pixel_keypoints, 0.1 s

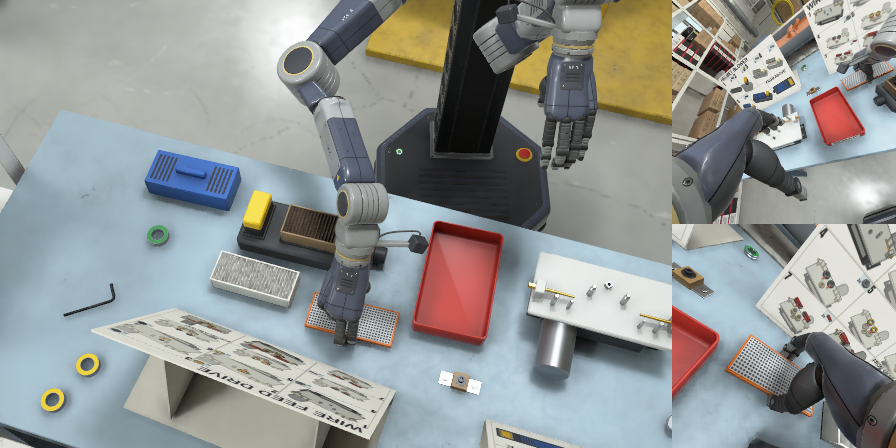R 28 167 1377, 1 48 88, -27 85 -45, 62, tips 15 8 125, 24 85 125, 7 85 125, -10 43 56, -22 41 51. L 333 -147 1242, 1 48 88, 4 -88 47, 96, tips 15 12 123, 21 -106 124, 4 -106 125, -13 -107 122, -28 -104 102. Camera 2165, -1 -48 -88

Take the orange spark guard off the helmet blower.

R515600500520614497510666502t501514499i499493500m499493499r500500500l500500500 L725289500
